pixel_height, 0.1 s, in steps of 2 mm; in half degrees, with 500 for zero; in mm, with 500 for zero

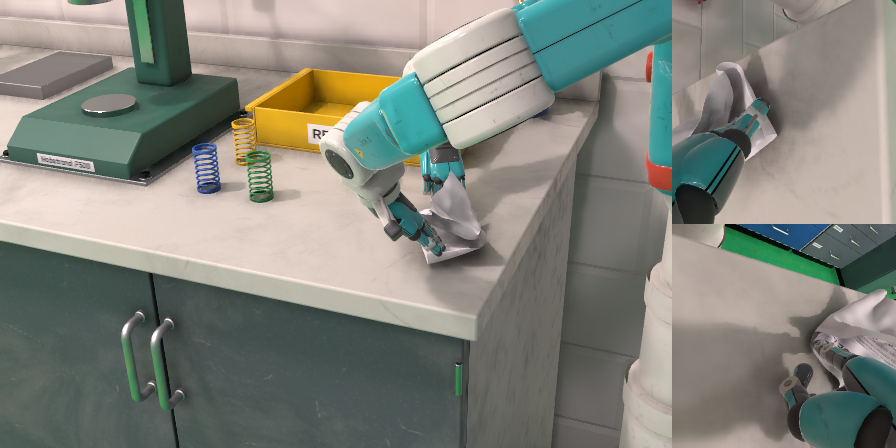R 121 475 985, -2 99 16, 13 16 -98, 0, tips 21 55 58, 16 96 63, 3 27 42, -7 24 39, -14 25 36. L 35 453 810, -32 94 11, -82 -22 -53, 20, tips 37 -69 49, 17 -95 64, 3 -101 67, -11 -97 63, -26 -82 55. Camera 1324, -2 45 89, 100 4 0

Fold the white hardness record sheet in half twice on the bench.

R448206424501500500500t500500499i501496504m500500500r501500501l501499500 L384270430500500500499t500500500i500500500m500500500r500500500l500500501
